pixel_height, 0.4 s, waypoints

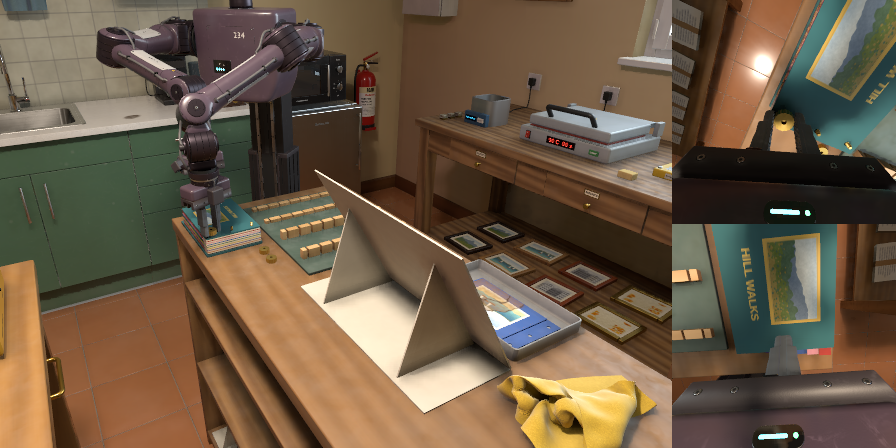R -352 526 1271, 9 99 -15, -85 0 -52, 0. L -303 535 1090, 0 100 0, 62 0 78, 25. Base. Camera 603, 0 43 90, 100 0 0

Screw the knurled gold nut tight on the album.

R206196077 L210228068500610500495 B500500500
